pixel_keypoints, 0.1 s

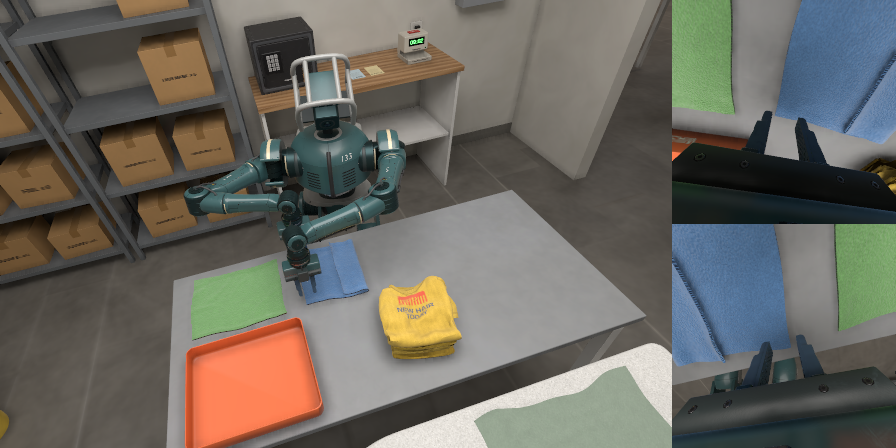R -132 82 1360, 9 73 68, -97 22 -11, 34. L -92 210 1216, 13 81 57, 97 -23 10, 34. Base. Camera 1818, -9 -73 -68

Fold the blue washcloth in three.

R457497502 L463556502 B500500500
